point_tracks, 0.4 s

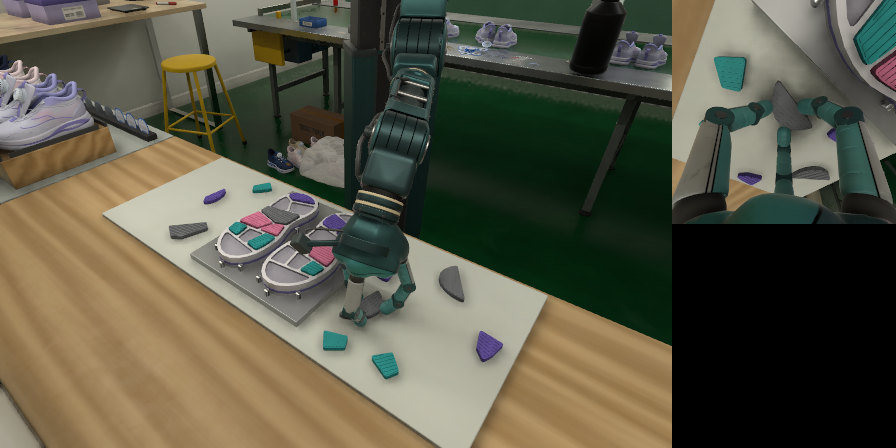R 47 120 607, 1 81 59, 48 -52 70, 35, tips 0 -24 152, 24 14 152, -22 13 152. Base. Camera 1300, -1 -81 -59
0: (370.4, 240.9, 0.537)
1: (358.9, 317.8, 0.588)
2: (374.9, 293.0, 0.627)
3: (0.000, -0.024, 0.152)
4: (0.024, 0.014, 0.152)
5: (-0.022, 0.013, 0.152)
base: (0.000, 0.000, 0.000)

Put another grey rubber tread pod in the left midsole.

0: (370.4, 237.3, 0.534)
1: (361.3, 311.4, 0.590)
2: (373.0, 293.5, 0.618)
3: (0.000, -0.020, 0.151)
4: (0.016, 0.010, 0.150)
5: (-0.016, 0.010, 0.149)
